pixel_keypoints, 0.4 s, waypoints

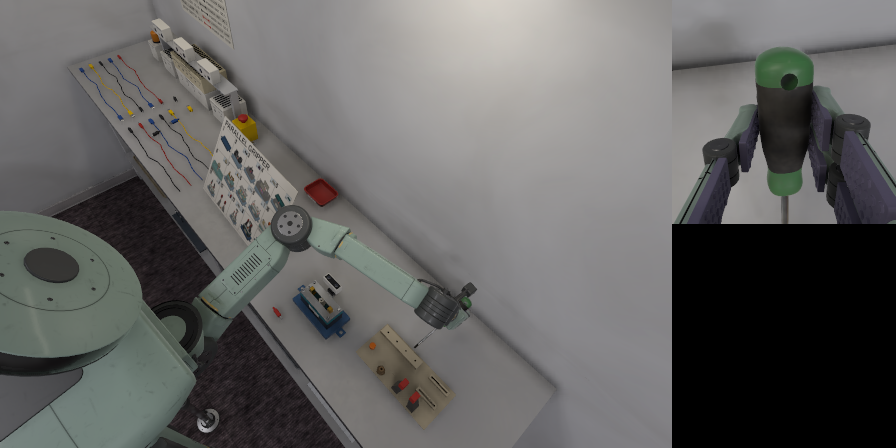R 319 232 1026, 44 23 87, 55 69 -46, 32. Base. Camera 1094, 3 -59 -81

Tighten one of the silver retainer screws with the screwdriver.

R604625527611616518618624533 B500500500
